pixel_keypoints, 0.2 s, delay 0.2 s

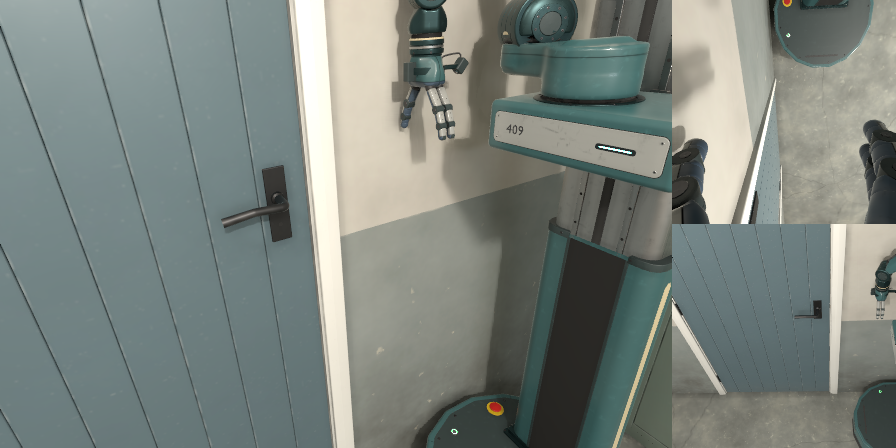R 167 -184 773, 6 90 42, 46 35 -82, 106, tips 0 -63 122, 10 62 123, -10 62 123. Camera 1296, -6 -90 -43

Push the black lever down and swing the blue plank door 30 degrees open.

R576273445552360453585389488t500516500i500483500m500483500
